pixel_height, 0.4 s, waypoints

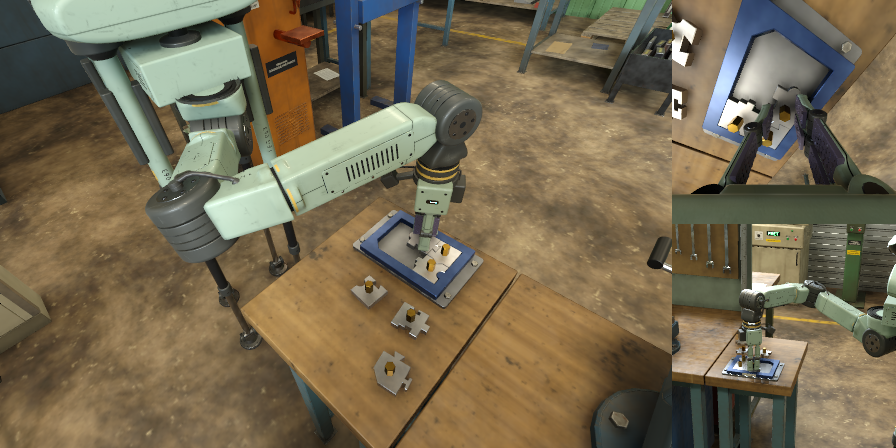R 133 484 429, 0 100 0, 24 0 97, 28. Base. Camera 523, -5 72 69, 100 7 0

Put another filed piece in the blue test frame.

R425223067500500500500 B500500500
